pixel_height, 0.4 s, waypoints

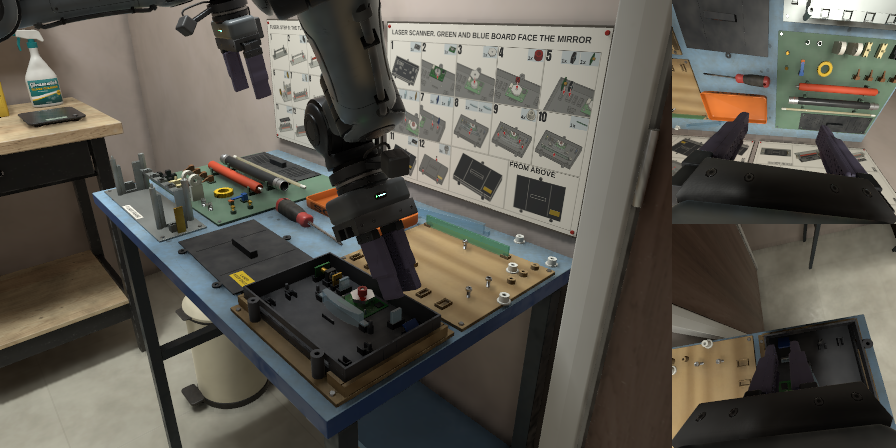R 65 318 518, 32 85 -41, -78 0 -62, 19. L -164 149 957, 16 98 10, -53 0 85, 94. Base. Camera 385, -1 41 91, 100 3 0

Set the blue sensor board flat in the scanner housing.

R404314027521500516506 L250086235
